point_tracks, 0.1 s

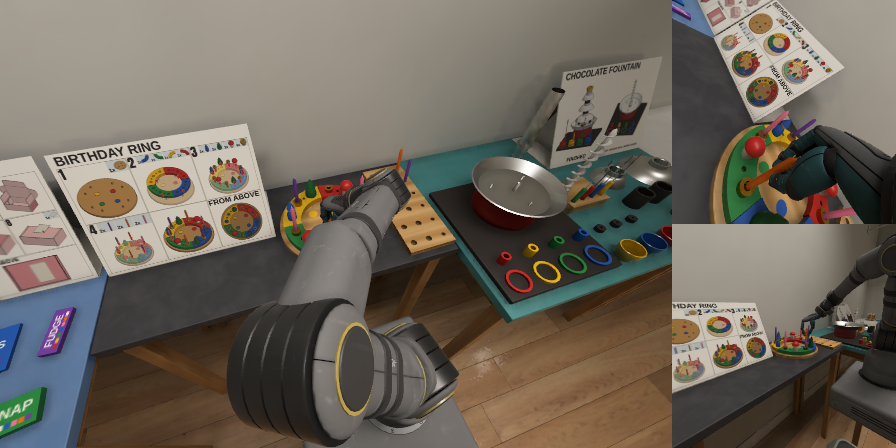R -9 7 637, -6 62 78, -68 -60 42, 0, tips 12 31 104, 17 48 105, 3 41 103. Base. Camera 617, 0 -63 -78
0: (334.2, 189.2, 0.543)
1: (334.2, 228.5, 0.633)
2: (328.3, 223.3, 0.641)
3: (0.012, 0.031, 0.104)
4: (0.017, 0.048, 0.105)
5: (0.003, 0.041, 0.103)
base: (0.000, 0.000, 0.000)

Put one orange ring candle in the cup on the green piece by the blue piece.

0: (334.5, 190.2, 0.546)
1: (334.4, 229.2, 0.636)
2: (328.6, 224.1, 0.644)
3: (0.014, 0.039, 0.101)
4: (0.017, 0.040, 0.102)
